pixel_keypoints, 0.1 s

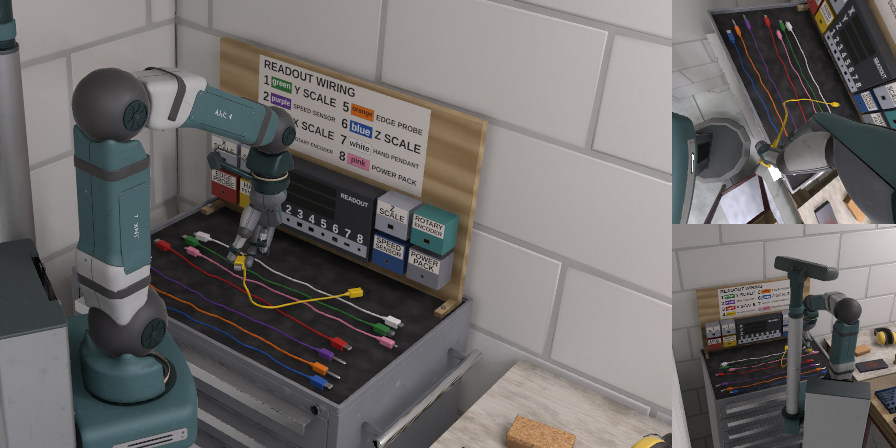R -141 67 1716, -20 97 -14, 15 17 97, 0, tips 52 46 116, 21 44 118, 5 41 64. Base. Camera 1118, 6 -87 -48

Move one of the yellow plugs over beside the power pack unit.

R439456500430559499431561499t499501500i500500500 B500500500
